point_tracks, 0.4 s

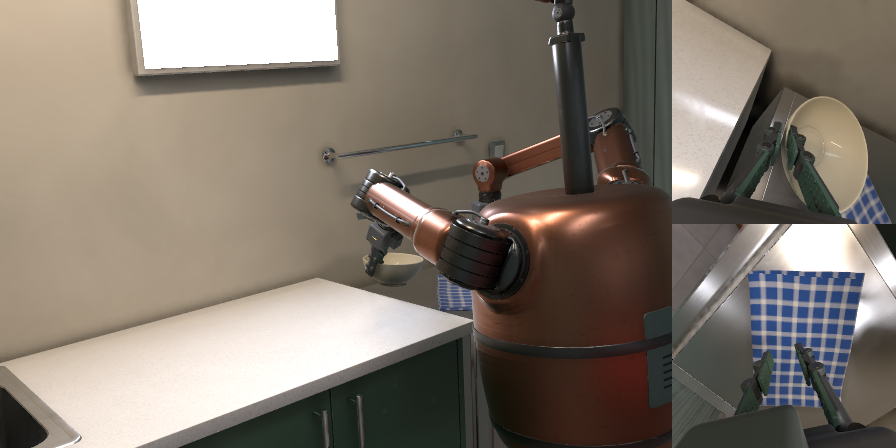R 451 112 2145, 6 98 19, -98 10 -17, 40. L 108 127 2145, -19 71 68, 69 -40 61, 11. Camera 1494, -7 -98 -19
0: (489.7, 221.2, 2.122)
1: (500.6, 260.7, 2.150)
2: (480.9, 262.9, 2.140)
10: (382.1, 238.0, 2.063)
11: (376.0, 264.6, 2.154)
12: (368.9, 269.2, 2.135)

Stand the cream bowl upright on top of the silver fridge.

0: (493.2, 217.5, 2.115)
1: (504.7, 257.9, 2.135)
2: (483.4, 258.7, 2.141)
10: (382.1, 240.6, 2.070)
11: (374.9, 267.3, 2.159)
12: (370.3, 270.4, 2.146)
